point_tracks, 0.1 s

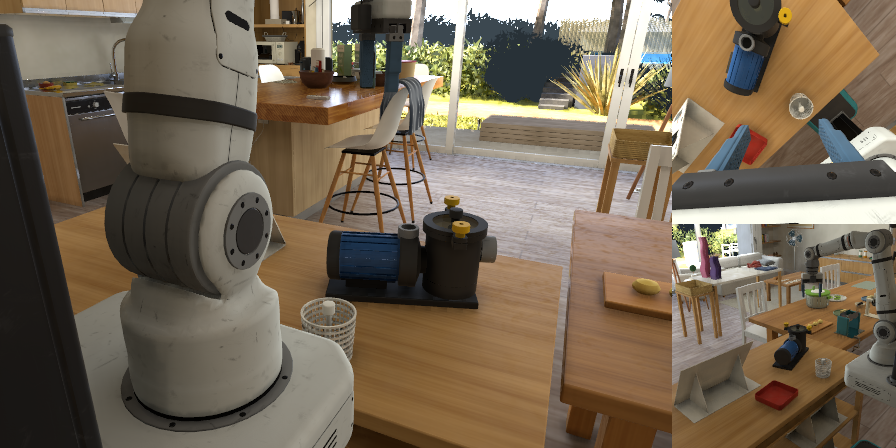R 69 -230 788, -1 93 36, 37 34 -87, 81. Base. Camera 528, 1 -93 -36
0: (380.8, -0.6, 0.745)
1: (364.2, 78.4, 0.832)
2: (392.0, 83.5, 0.744)
base: (0.000, 0.000, 0.000)

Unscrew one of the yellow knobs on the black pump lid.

0: (408.2, 26.9, 0.770)
1: (403.9, 101.7, 0.846)
2: (403.9, 107.2, 0.780)
